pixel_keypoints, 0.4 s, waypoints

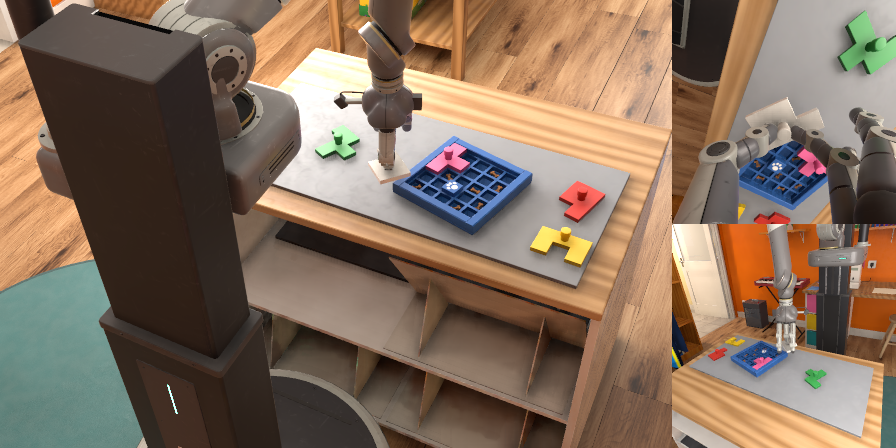R 108 -142 1678, 6 68 73, 12 -73 67, 13, tips 0 -20 175, 30 94 176, 0 17 177, -30 96 176. Camera 1170, -6 -72 -69

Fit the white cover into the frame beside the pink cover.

R572322502571397504576388497t500518493i500500500m500473487r500500500
